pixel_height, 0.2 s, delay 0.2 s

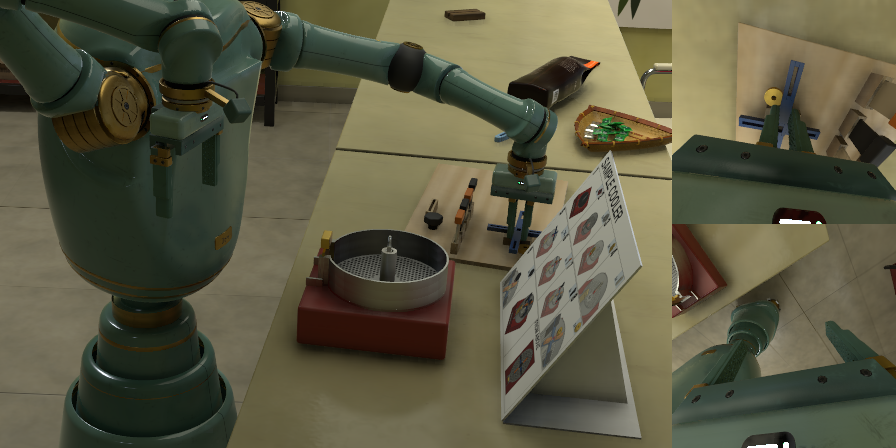R -167 587 1354, 0 100 0, -39 0 -92, 110. L 374 858 1858, 0 100 0, -96 0 26, 14. Base. Camera 897, 2 42 91, 100 -5 0

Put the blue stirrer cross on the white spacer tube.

R187190310 L518224054500500500486 B500500500
